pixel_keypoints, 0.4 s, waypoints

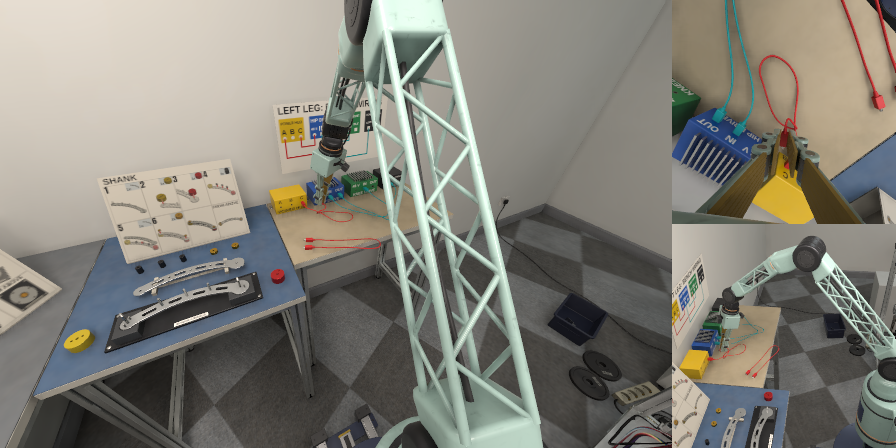R -67 -110 1056, -20 67 72, -57 52 -64, 13. Base. Camera 614, 0 -81 -59

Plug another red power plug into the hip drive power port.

R490429525489460521485462533 B499500500
